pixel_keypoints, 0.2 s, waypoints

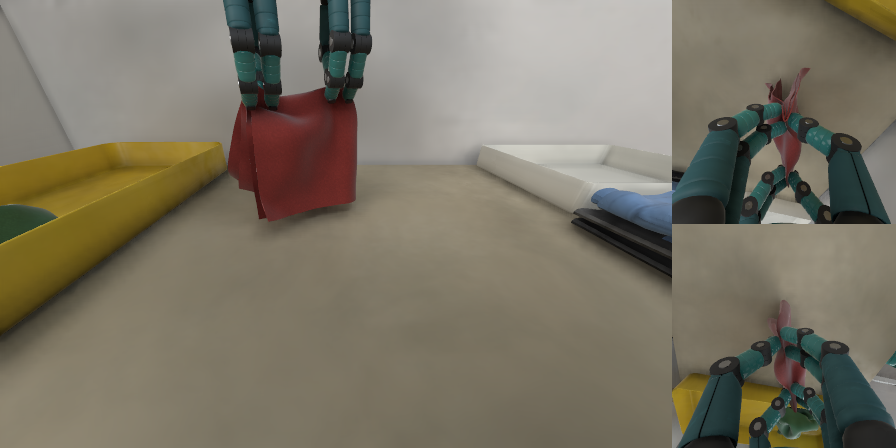R 3 -163 285, 0 88 48, 31 46 -83, 0, tips 0 -11 146, 12 4 146, -12 7 146. L -81 -139 254, 0 88 48, -34 -45 82, 1, tips 0 12 144, 12 -10 145, -12 -3 146. Base. Head 0 29. Camera 156, 0 -88 -48

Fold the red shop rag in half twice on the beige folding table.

R502108495t500513494i500491496m500492497 L400101497423306490424306505t500480489i500512495m500517492 E500500
